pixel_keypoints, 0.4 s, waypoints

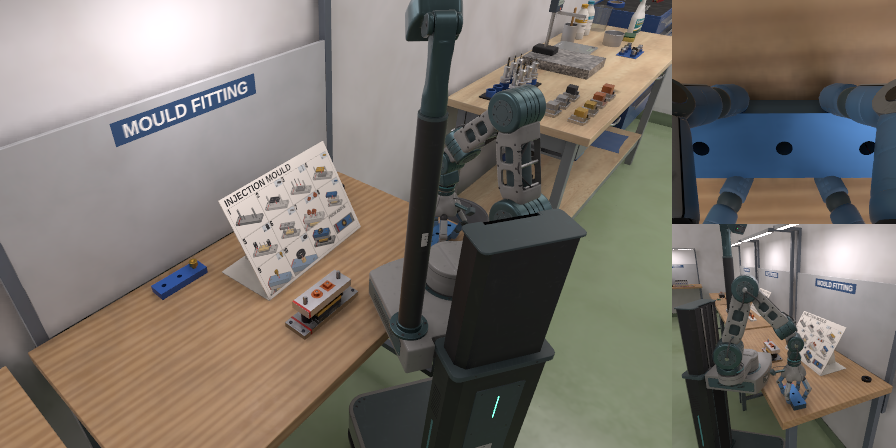R 315 32 1556, 0 80 59, -100 -1 2, 80, tips 0 -48 156, 49 0 157, 0 50 157, -51 0 157. Base. Camera 1819, -1 -81 -59

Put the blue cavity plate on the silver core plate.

R604444472613494474585494473t500528490i458500483m500456482r544500482
